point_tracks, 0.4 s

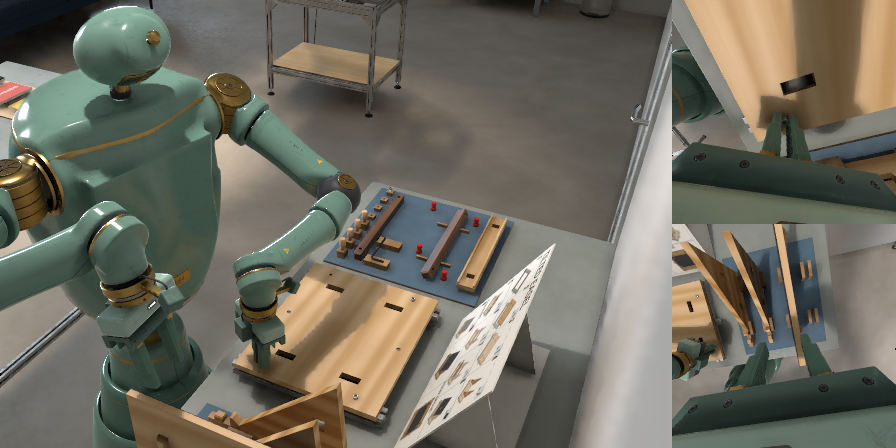R -241 198 980, 21 87 45, -40 49 -77, 45. L -144 261 1363, -2 82 57, 56 48 -67, 9. Base. Camera 1037, 2 -82 -56
0: (133.3, 294.2, 0.926)
1: (175.6, 350.4, 1.005)
2: (148.2, 380.7, 0.955)
10: (258.2, 311.0, 1.295)
11: (264.2, 361.9, 1.353)
12: (257.0, 352.9, 1.373)
base: (0.000, 0.000, 0.000)

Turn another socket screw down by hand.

0: (133.3, 294.4, 0.926)
1: (175.6, 350.6, 1.005)
2: (148.2, 380.8, 0.955)
10: (258.4, 311.3, 1.295)
11: (265.2, 363.3, 1.351)
12: (256.3, 352.1, 1.375)
